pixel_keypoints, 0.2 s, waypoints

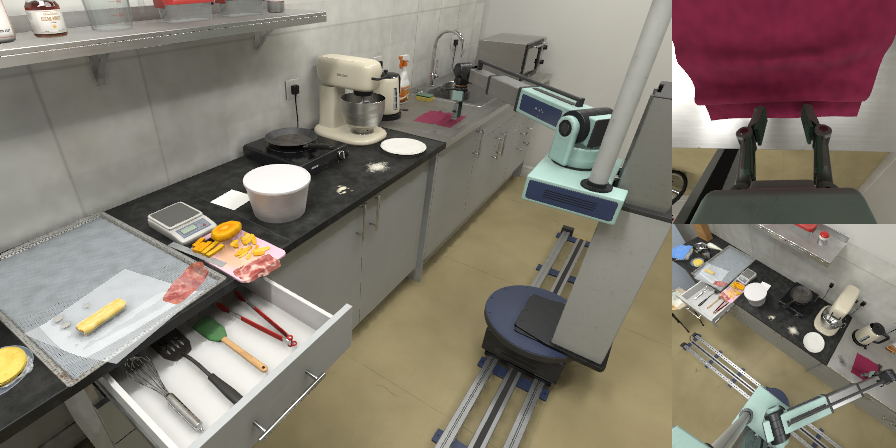R 626 -562 2139, 0 85 53, 57 -43 70, 45. Base. Camera 834, 0 -85 -53

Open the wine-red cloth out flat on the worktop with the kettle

R622304501616341501621336501
